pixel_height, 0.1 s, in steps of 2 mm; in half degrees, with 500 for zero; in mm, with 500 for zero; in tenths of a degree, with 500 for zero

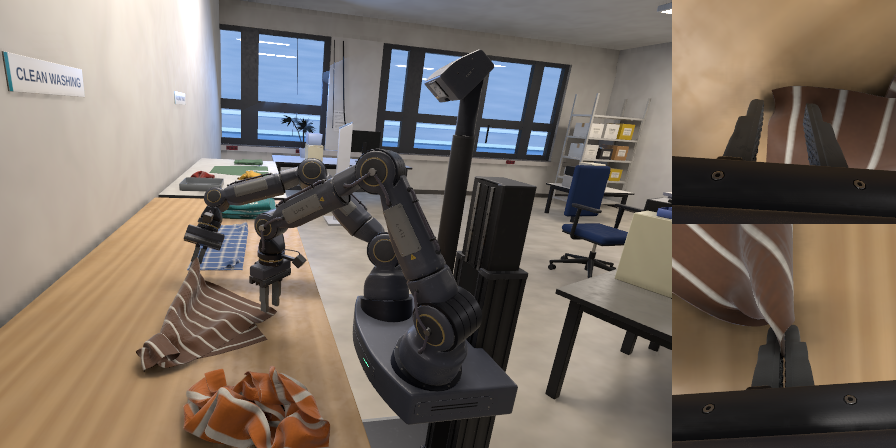R -396 469 1048, -17 84 -52, -93 -31 -19, 2. L -142 494 903, 0 100 -1, -53 -1 -85, 33. Base. Camera 1318, 2 28 96, 100 -7 0

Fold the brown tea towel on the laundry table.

R193267424500500500498 L269307406501499500499 B500500500
